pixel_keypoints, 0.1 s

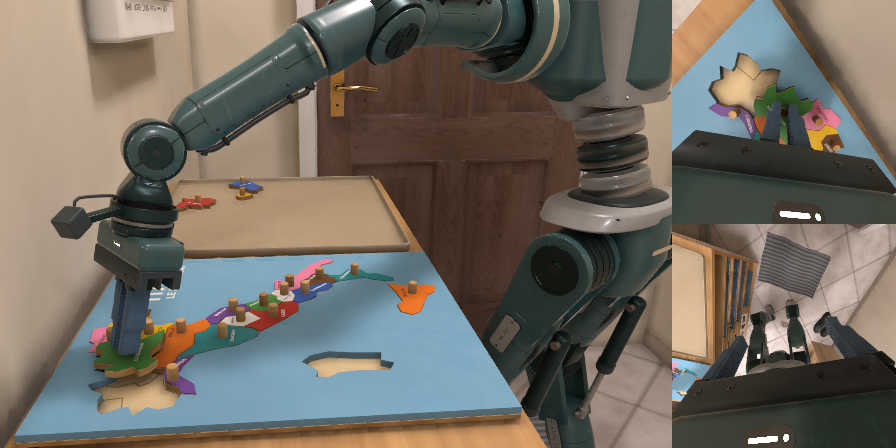R 370 -413 1364, 0 95 32, 81 -19 55, 110. L -229 125 668, -19 97 15, -67 -24 70, 10. Base. Camera 375, 0 -95 -32

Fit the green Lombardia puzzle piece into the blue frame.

R669140500 L306514501286667496294678506 B500500500
